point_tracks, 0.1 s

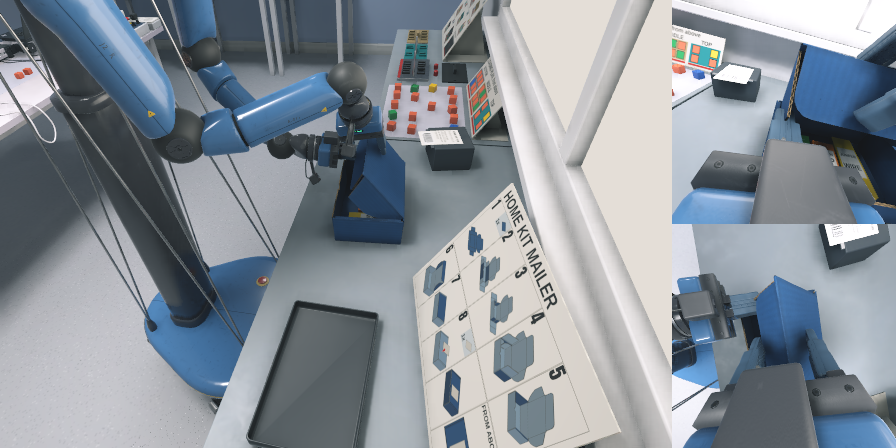R 75 -177 946, 25 38 89, 97 -7 -24, 60. L 80 -182 1041, 99 11 -1, -8 65 -76, 2. Base. Camera 675, -4 -74 -67
0: (356.9, 116.5, 0.839)
1: (350.4, 150.0, 0.955)
2: (384.0, 146.1, 0.936)
10: (320.1, 147.9, 1.043)
11: (365.9, 155.0, 1.033)
12: (366.1, 150.5, 1.050)
base: (0.000, 0.000, 0.000)

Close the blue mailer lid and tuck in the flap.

0: (359.5, 119.0, 0.842)
1: (354.6, 152.0, 0.957)
2: (385.0, 148.4, 0.939)
10: (319.7, 147.9, 1.043)
11: (365.6, 154.5, 1.032)
12: (365.8, 150.5, 1.048)
